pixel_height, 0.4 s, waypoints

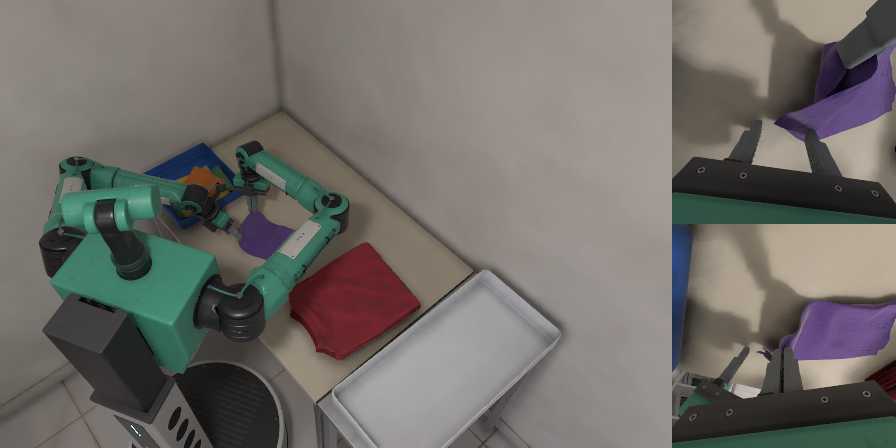R -283 1439 1188, -5 96 -27, 98 0 -20, 2. L -353 1508 1134, 44 90 1, 71 -34 -62, 55. Base. Camera 1543, 0 79 61, 100 0 0

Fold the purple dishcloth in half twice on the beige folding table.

R253205118500500500499 L234232040500500500500 B500500500
